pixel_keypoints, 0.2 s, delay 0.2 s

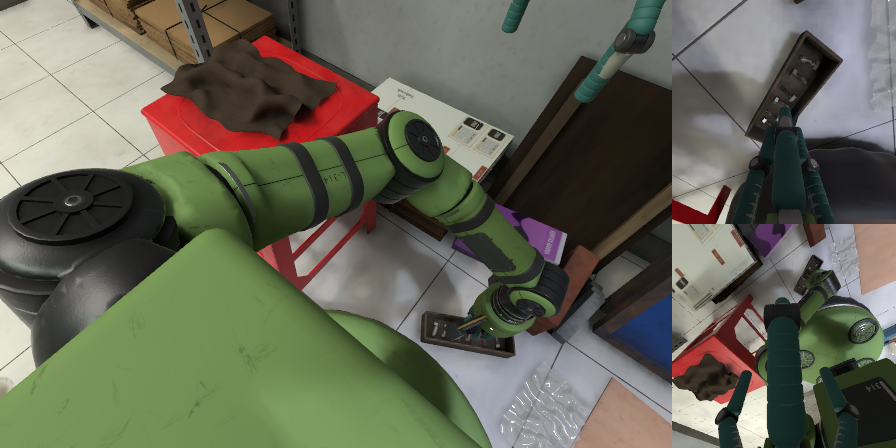R 205 -148 290, 0 51 86, 76 56 -33, 102. L 283 205 663, 0 50 86, 75 57 -33, 23. Camera 772, 0 -51 -86

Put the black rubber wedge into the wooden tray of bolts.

R856072499 L655635560637661557628652545
